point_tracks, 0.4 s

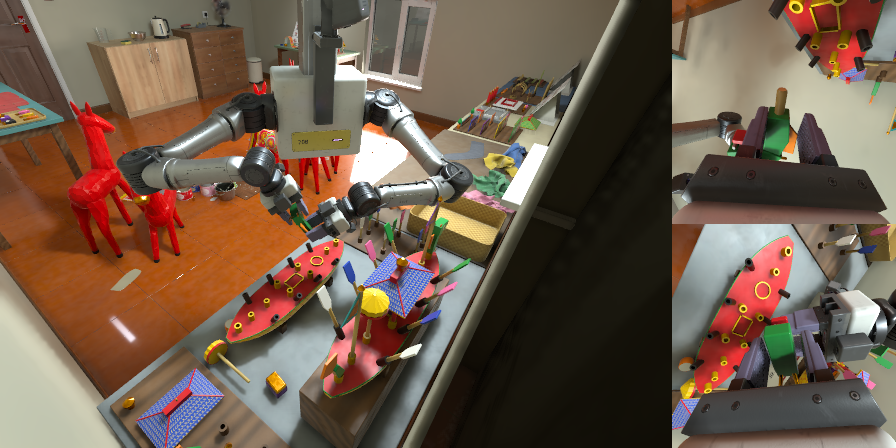R -109 -28 874, 45 63 63, 86 -50 -12, 41. L -72 17 894, -86 49 12, 29 67 -68, 38. Base. Camera 1552, 4 -79 -62
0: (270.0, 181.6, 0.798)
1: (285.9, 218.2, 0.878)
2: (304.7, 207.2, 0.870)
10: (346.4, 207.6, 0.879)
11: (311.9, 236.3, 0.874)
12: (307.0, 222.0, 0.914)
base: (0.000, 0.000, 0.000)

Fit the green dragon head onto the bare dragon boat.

0: (270.0, 181.6, 0.798)
1: (292.1, 214.6, 0.875)
2: (298.5, 210.8, 0.873)
10: (346.4, 207.6, 0.879)
11: (311.5, 235.0, 0.877)
12: (307.4, 223.1, 0.910)
